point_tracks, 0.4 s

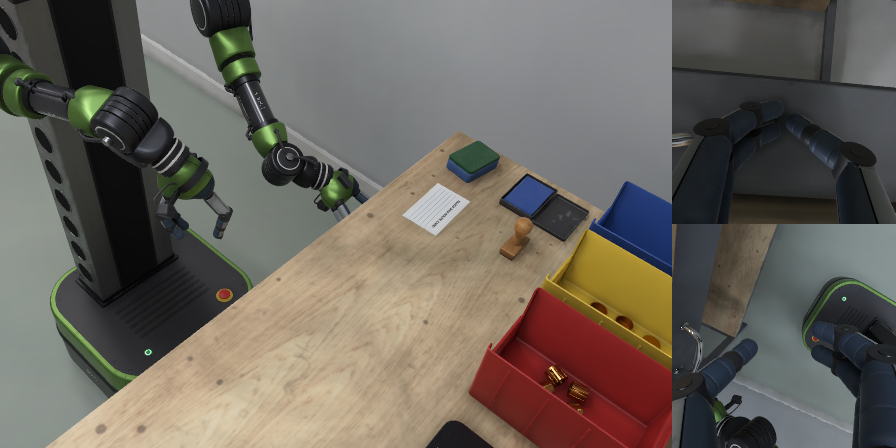R -236 9 1053, 3 70 71, -99 -9 13, 48, tips 0 -33 146, 12 32 147, -12 32 147. L 78 15 1282, 63 77 -5, 65 -50 57, 3, tips 0 10 146, 12 -10 147, -12 -10 147. Camera 1706, 10 -69 -72
0: (183.9, 175.7, 0.967)
1: (217.1, 230.0, 1.048)
2: (179.4, 226.3, 1.057)
3: (0.000, -0.033, 0.146)
4: (0.012, 0.032, 0.147)
5: (-0.012, 0.032, 0.147)
10: (336.1, 186.3, 1.288)
11: (375.6, 227.3, 1.289)
12: (368.8, 232.8, 1.276)
13: (0.000, 0.010, 0.146)
14: (0.012, -0.010, 0.147)
15: (-0.012, -0.010, 0.147)

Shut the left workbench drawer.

0: (183.9, 175.6, 0.967)
1: (217.3, 230.0, 1.048)
2: (179.4, 226.3, 1.057)
4: (0.012, 0.033, 0.147)
10: (337.5, 187.5, 1.286)
11: (377.4, 228.5, 1.288)
12: (370.1, 234.5, 1.273)
13: (0.000, 0.011, 0.146)
15: (-0.012, -0.012, 0.147)
